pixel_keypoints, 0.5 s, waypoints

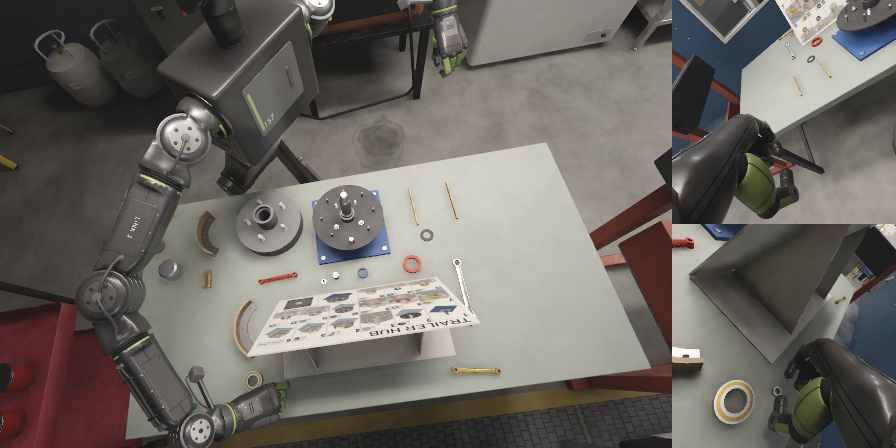R -153 405 817, 10 39 92, 92 -38 6, 13, tips 17 27 106, 18 67 108, 6 44 74, -10 41 65, -21 38 59. L 292 -431 969, 12 39 91, -26 -87 41, 8, tips 18 -30 106, 18 -63 108, 7 -43 74, -10 -40 66, -22 -39 60. Base. Camera 1761, -11 -40 -91

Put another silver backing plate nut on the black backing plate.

R423759528434755526443751523t500500500m500500499r500500500l500500499 L609214500601268498603275502t500500500i500501500m500500500r500500500l501500499 B500500500
